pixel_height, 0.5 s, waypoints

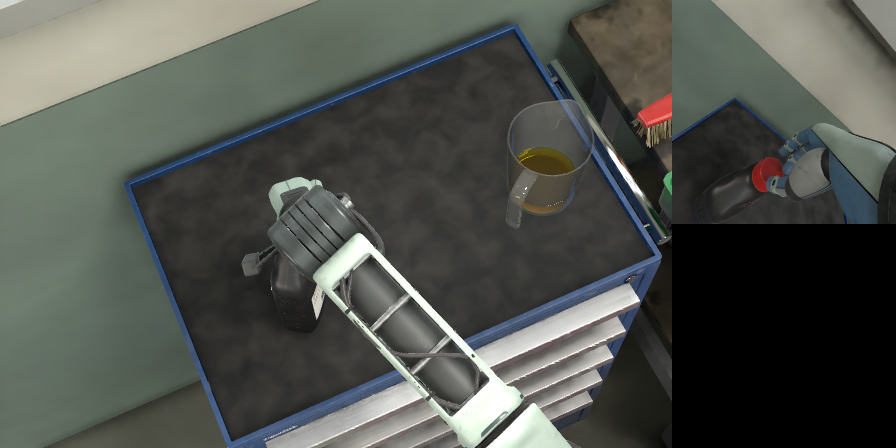R -144 1276 608, 0 100 0, -32 0 95, 22, tips 14 28 105, 18 73 106, 3 53 105, -11 50 102, -23 55 92. Camera 1521, -6 90 43, 100 7 0

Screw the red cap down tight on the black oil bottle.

R284227245500500500502t500500499i500504499m500499500r500500500
